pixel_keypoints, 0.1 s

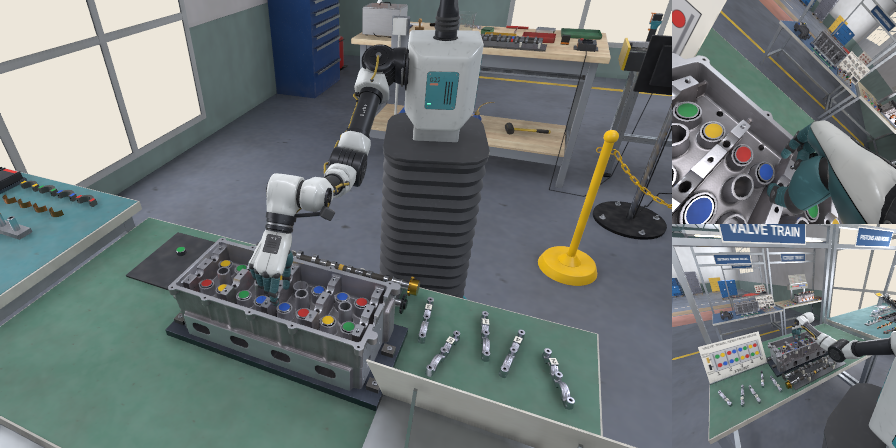R -121 150 1006, 3 83 56, -31 54 -78, 24, tips 15 20 124, 15 74 125, 6 43 71, -10 41 62, -22 39 56. Base. Camera 853, -3 -82 -57

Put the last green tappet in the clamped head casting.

R427506504437562506426583502t500500500i500500500m500500502r500500503l501499501 B500500500
